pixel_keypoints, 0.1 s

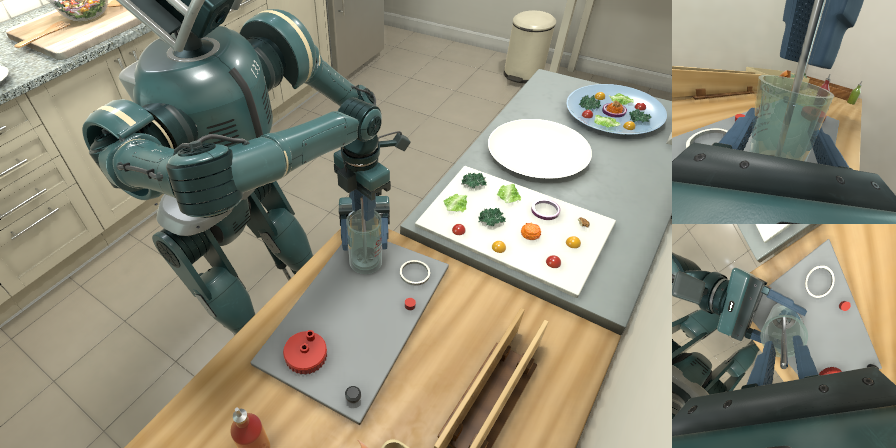R 54 -30 988, 7 70 71, 61 53 -59, 26. L 60 39 1040, -3 71 -70, -100 3 8, 71. Base. Camera 1715, -7 -70 -71

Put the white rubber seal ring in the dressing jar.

R524404499517465503536487495 L527468500510527500545526501 B500500500
